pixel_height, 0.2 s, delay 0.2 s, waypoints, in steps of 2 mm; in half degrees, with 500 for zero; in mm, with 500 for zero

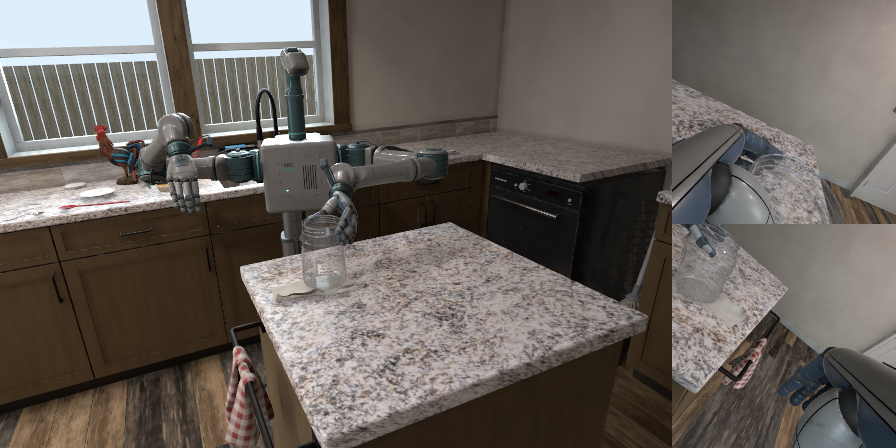R -400 322 1090, -1 100 1, 34 1 -94, 60, tips 15 10 122, 21 85 123, 4 85 123, -13 85 119, -28 87 105. L -47 353 938, -64 41 -65, -71 0 70, 93, tips 15 10 122, 21 -101 120, 4 -102 123, -12 -104 119, -28 -100 99. Camera 1413, -2 34 94, 100 5 0

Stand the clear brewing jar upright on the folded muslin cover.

R193203545500499500501t500500500i500500500m500500500r500500500l500500500 L322228530500500500485t500483501i500510502m500510501r500508500l500507504
